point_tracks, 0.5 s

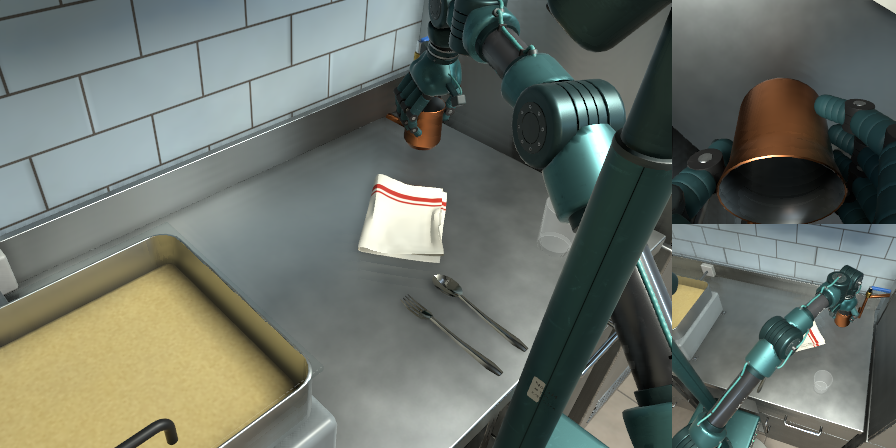R 182 -219 1204, -9 63 77, -95 18 -26, 65, tips 0 -45 144, 35 29 146, 12 39 147, -12 39 147, -35 28 146. Camera 697, 4 -77 -64
0: (437.7, 66.1, 1.111)
1: (443.3, 112.6, 1.215)
2: (405.0, 118.0, 1.193)
3: (0.000, -0.045, 0.144)
4: (0.035, 0.029, 0.146)
5: (0.012, 0.039, 0.147)
6: (-0.012, 0.039, 0.147)
7: (-0.035, 0.028, 0.146)

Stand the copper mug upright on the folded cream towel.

0: (436.5, 72.9, 1.083)
1: (439.1, 120.3, 1.185)
2: (406.5, 125.0, 1.167)
3: (0.000, -0.031, 0.143)
4: (0.035, 0.028, 0.146)
5: (0.012, 0.027, 0.146)
6: (-0.012, 0.029, 0.146)
7: (-0.035, 0.027, 0.146)
